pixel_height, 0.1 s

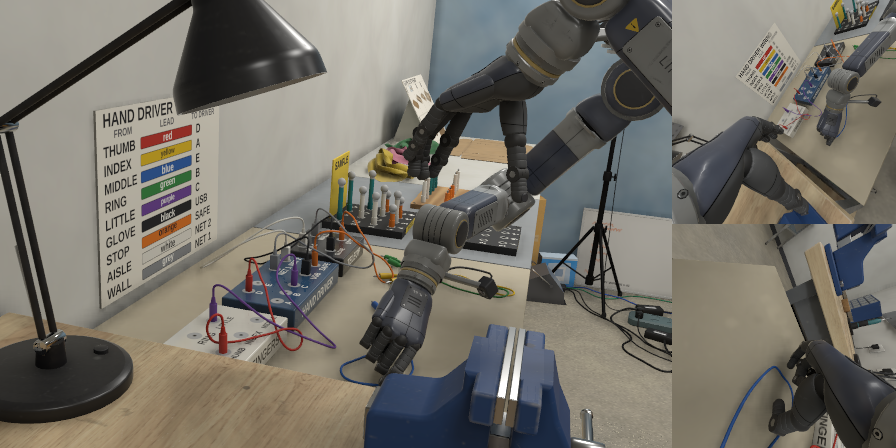R 94 492 923, -42 91 3, -8 0 -100, 32, tips 15 15 108, 16 79 109, 6 44 75, -10 41 65, -21 39 59. L 159 162 762, -5 100 -2, 70 2 -72, 96, tips 15 12 123, 21 -106 124, 4 -106 125, -13 -107 122, -28 -104 102. Base. Camera 500, 2 28 96, 100 -6 0

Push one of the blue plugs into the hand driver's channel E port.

R379367021500500500501t500500500i500500500m500500500r500500500l500500500 L472178338500500500500 B500500500
